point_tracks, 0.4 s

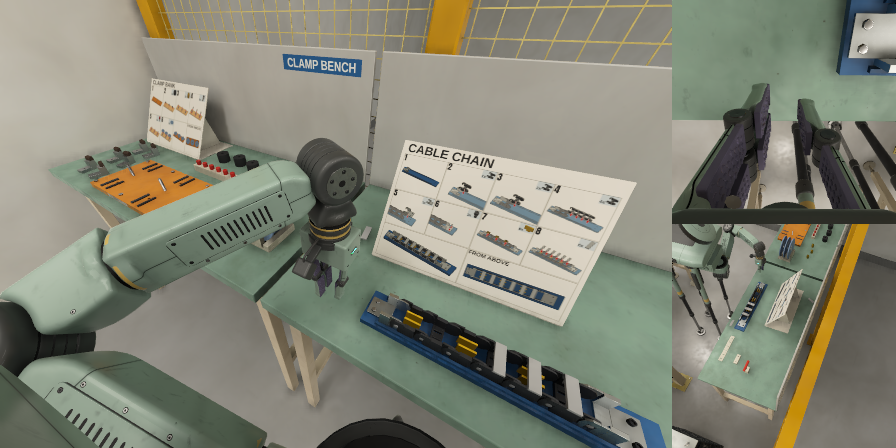R -9 120 475, 0 77 64, 86 33 -39, 22. Base. Head 25 40. Camera 490, 0 -77 -64
0: (329.5, 240.5, 0.398)
1: (321.4, 280.7, 0.483)
2: (340.1, 290.0, 0.466)
base: (0.000, 0.000, 0.000)
head: (0.437, 0.698)

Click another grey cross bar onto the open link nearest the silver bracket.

0: (372.9, 256.0, 0.358)
1: (353.8, 298.7, 0.441)
2: (379.0, 305.4, 0.430)
